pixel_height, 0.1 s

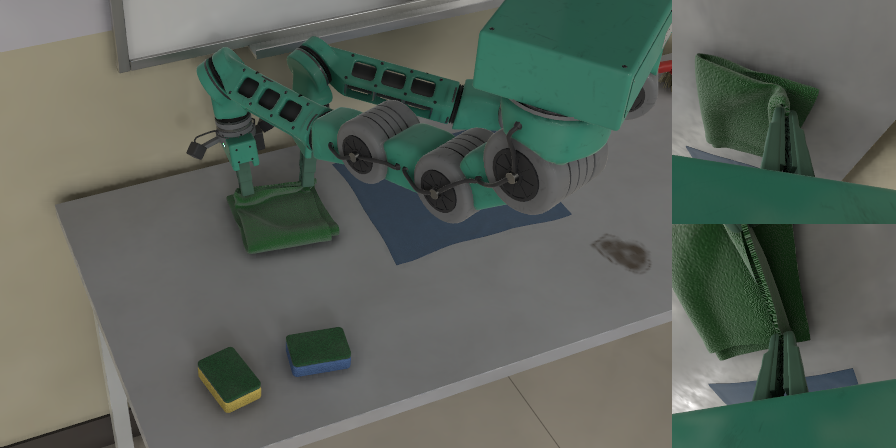R -18 1328 1595, -5 98 -20, -30 18 94, 4. L -123 1322 1560, 14 98 -13, -29 17 94, 2. Base. Camera 1356, 2 66 75, 100 -3 0

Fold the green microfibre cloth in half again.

R307179053500500500496 L249188059500500500498 B500500500
